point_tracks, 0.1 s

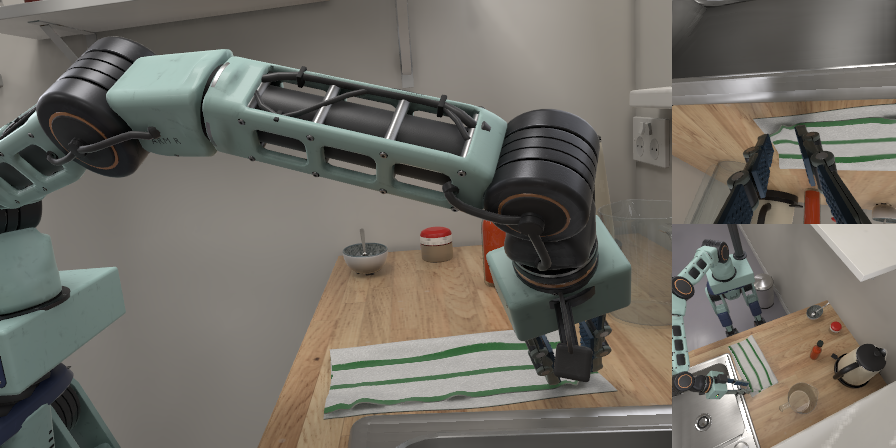R 237 136 585, 36 60 72, -92 36 16, 30. Camera 1225, -11 -97 -20
0: (559.5, 297.4, 0.499)
1: (593.3, 349.5, 0.581)
2: (544.4, 365.5, 0.589)

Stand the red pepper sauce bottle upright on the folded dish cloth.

0: (556.6, 274.3, 0.479)
1: (592.1, 331.5, 0.561)
2: (541.4, 348.4, 0.568)
